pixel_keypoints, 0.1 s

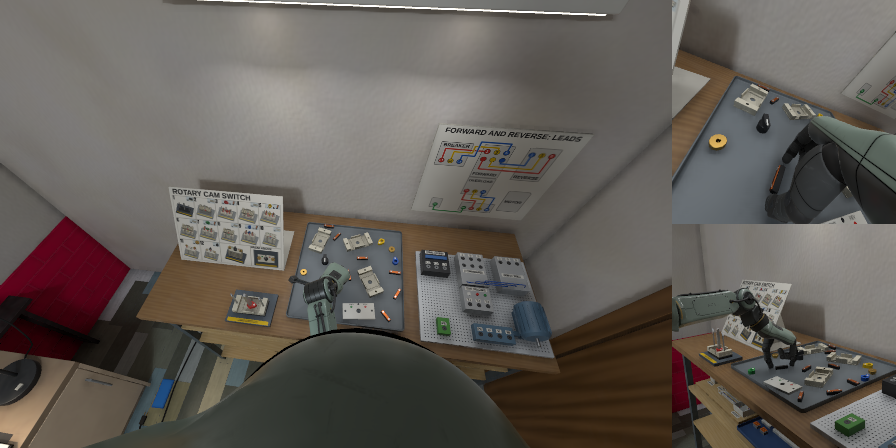R -23 225 1014, -10 56 83, 52 -67 52, 34, tips 19 20 148, 20 93 150, 8 52 89, -13 49 79. Base. Camera 953, 0 -61 -79

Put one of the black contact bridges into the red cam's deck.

R491565506489598500497581501t500500500i500499500m500500500r500500500
